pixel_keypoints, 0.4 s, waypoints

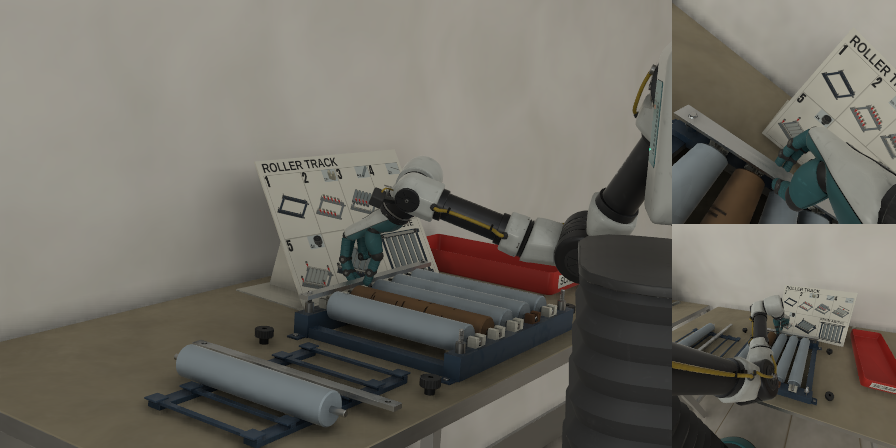R 45 99 1871, -6 98 18, -79 -16 60, 13, tips 15 32 124, 23 60 125, 7 60 125, -10 42 57, -22 42 51. Base. Camera 532, 5 -98 -19

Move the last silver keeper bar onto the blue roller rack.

R527479499527576502519573497t507546472i496476489m498475486r499501499l500501499 B500500500
